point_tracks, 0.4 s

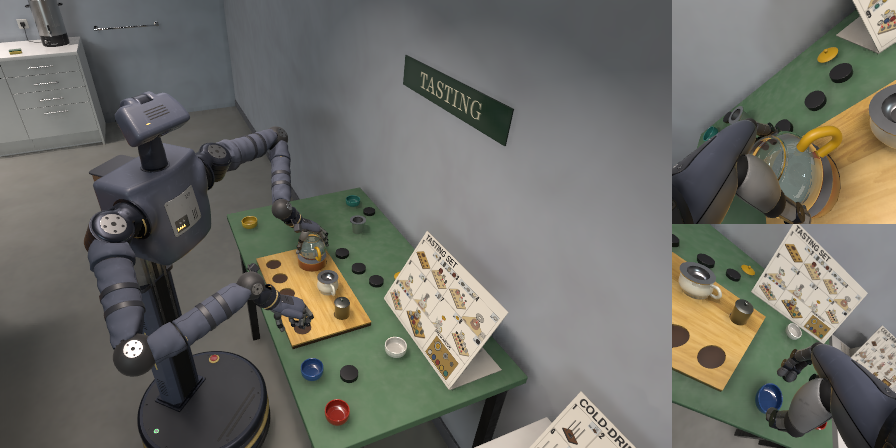R -126 296 1363, 0 82 57, 96 -17 24, 44, tips 15 17 124, 24 76 125, 6 76 125, -10 40 66, -21 39 59. L -91 89 1799, 0 83 56, -90 25 -36, 96, tips 15 11 123, 21 -106 124, 4 -104 126, -13 -101 122, -28 -99 105. Base. Camera 1186, 0 -83 -56
0: (289.5, 294.0, 1.296)
1: (281.0, 326.8, 1.356)
2: (302.5, 322.0, 1.371)
3: (0.015, 0.017, 0.124)
4: (0.024, 0.076, 0.125)
5: (0.006, 0.076, 0.125)
6: (-0.010, 0.040, 0.066)
7: (-0.021, 0.039, 0.059)
10: (310.3, 220.4, 1.731)
11: (297.3, 250.4, 1.778)
12: (325.0, 242.3, 1.820)
13: (0.015, 0.011, 0.123)
14: (0.021, -0.106, 0.124)
15: (0.004, -0.104, 0.126)
16: (-0.013, -0.101, 0.122)
17: (-0.028, -0.099, 0.105)
base: (0.000, 0.000, 0.000)

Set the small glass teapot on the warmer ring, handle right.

0: (289.6, 293.9, 1.296)
1: (281.0, 326.7, 1.356)
2: (302.5, 321.9, 1.371)
10: (309.9, 220.6, 1.732)
11: (297.9, 250.2, 1.780)
12: (323.4, 242.9, 1.819)
13: (0.015, 0.008, 0.123)
14: (0.021, -0.105, 0.124)
15: (0.004, -0.103, 0.126)
17: (-0.028, -0.101, 0.105)
